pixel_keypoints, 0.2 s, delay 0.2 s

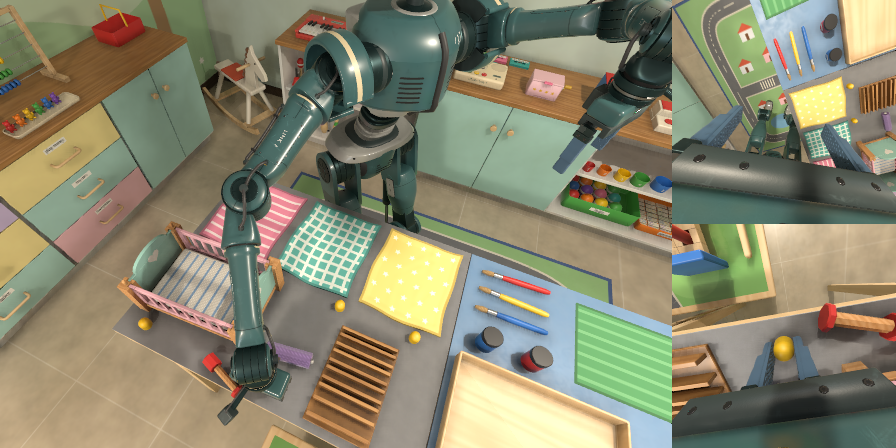R -154 361 761, -5 58 81, -94 -31 16, 27. L 451 -129 629, -4 59 81, -84 43 -35, 110. Base. Camera 846, 4 -59 -81

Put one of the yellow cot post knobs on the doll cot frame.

R422723502434743504425738499 L790307500 B500500500
